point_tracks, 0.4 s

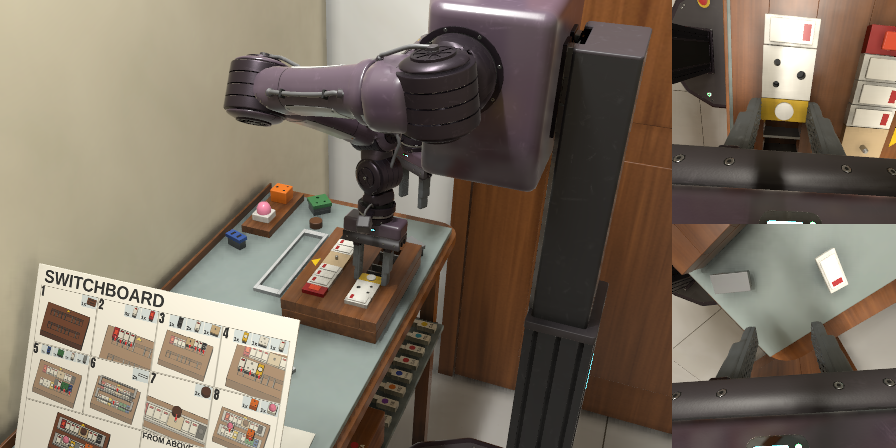R 165 -59 1628, 1 85 53, -57 -43 70, 53. L 68 98 1443, -4 91 42, -92 -20 34, 44. Base. Camera 935, -1 -85 -53
0: (414.3, 145.2, 1.564)
1: (423.0, 202.4, 1.603)
2: (401.2, 188.8, 1.653)
10: (374.9, 217.0, 1.393)
11: (355.2, 270.7, 1.453)
12: (386.6, 278.1, 1.432)
base: (0.000, 0.000, 0.000)

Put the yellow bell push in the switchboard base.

0: (414.3, 145.3, 1.565)
1: (423.0, 202.6, 1.603)
2: (401.3, 188.9, 1.654)
10: (375.4, 216.6, 1.394)
11: (353.1, 269.4, 1.457)
12: (390.2, 278.1, 1.432)
